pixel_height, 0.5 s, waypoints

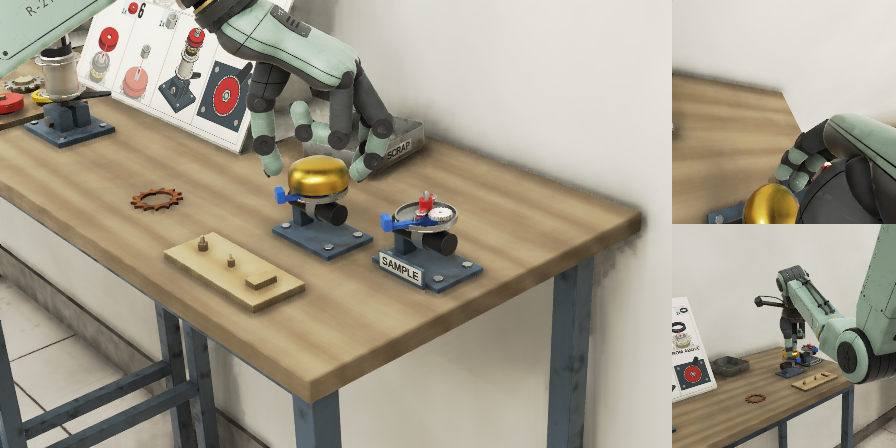R -38 400 974, 0 100 -1, 99 0 -12, 66, tips 19 13 149, 31 98 150, 8 98 150, -13 48 80. Camera 484, -2 43 90, 100 5 0

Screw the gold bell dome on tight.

R316158085501422500499t500500500i500500500m500500500r500500500
